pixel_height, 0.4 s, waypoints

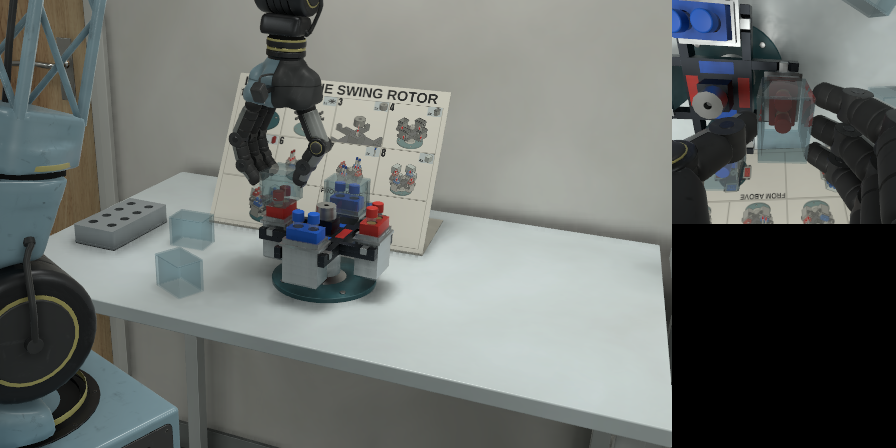R -75 339 1124, -3 100 0, -92 -3 39, 41, tips 0 -33 175, 30 32 178, 0 32 178, -30 31 178. Base. Camera 514, 1 36 93, 100 -3 0

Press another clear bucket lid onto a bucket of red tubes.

R281174165500500500485t500508498i500495499m500495499r500494499 B500500500
